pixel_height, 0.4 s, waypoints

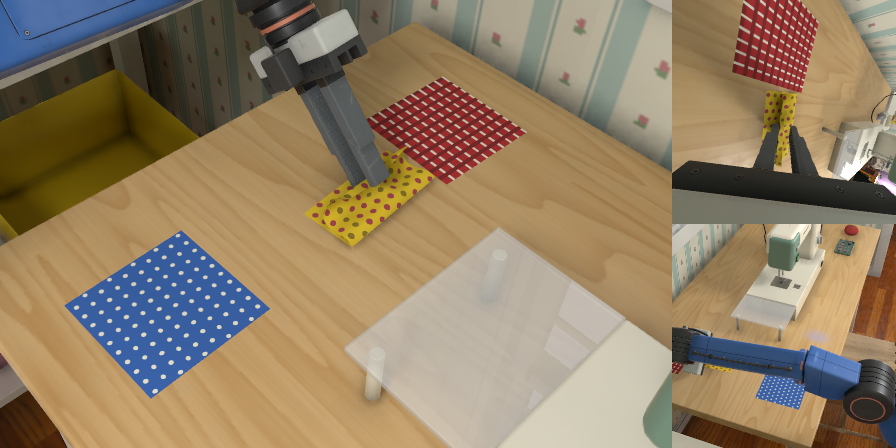R 48 588 607, 47 76 -44, 56 -64 -52, 20. Camera 615, 2 74 67, 100 -2 0

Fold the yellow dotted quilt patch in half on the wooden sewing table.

R349154038514500514500
